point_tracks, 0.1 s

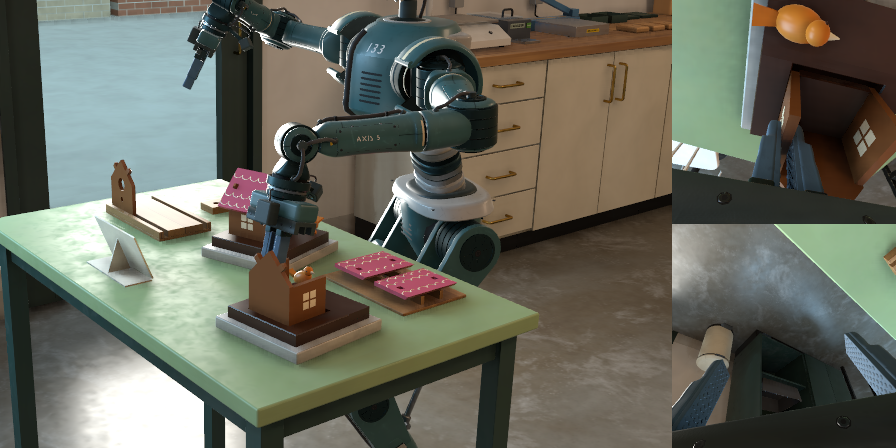R -337 -340 2395, -45 85 27, 2 32 -95, 110. L -104 75 1631, -20 97 13, 72 24 -65, 7. Base. Camera 678, 3 -95 -31
0: (211.7, 31.0, 2.363)
1: (193.4, 72.5, 2.457)
2: (187.3, 82.7, 2.334)
10: (284.6, 196.9, 1.616)
11: (275.5, 272.8, 1.623)
12: (263.9, 268.1, 1.640)
base: (0.000, 0.000, 0.000)

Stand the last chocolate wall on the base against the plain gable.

0: (211.7, 31.0, 2.363)
1: (193.4, 72.5, 2.457)
2: (187.2, 82.7, 2.334)
10: (284.6, 200.9, 1.618)
11: (274.0, 276.0, 1.627)
12: (265.3, 272.5, 1.640)
